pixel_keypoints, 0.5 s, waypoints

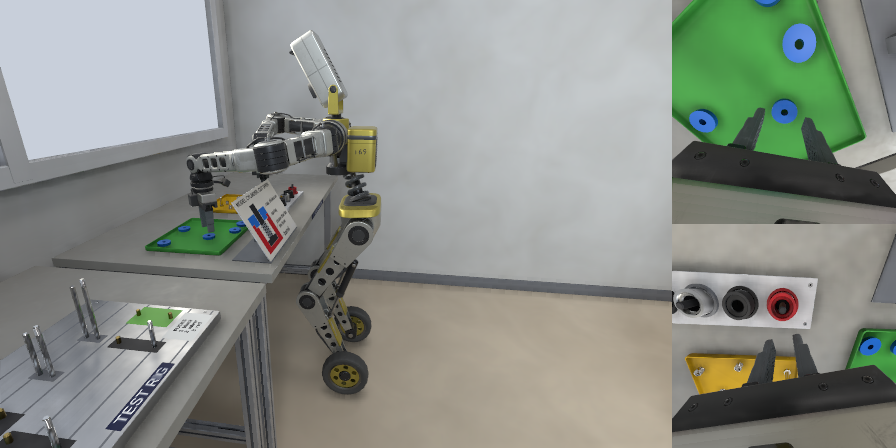R -289 -127 1414, 0 94 34, 13 33 -93, 26. L -427 6 1151, 0 94 34, 60 27 -75, 52. Base. Camera 449, 0 -94 -34

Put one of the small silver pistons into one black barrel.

R401412504403453504402458504 L367449500
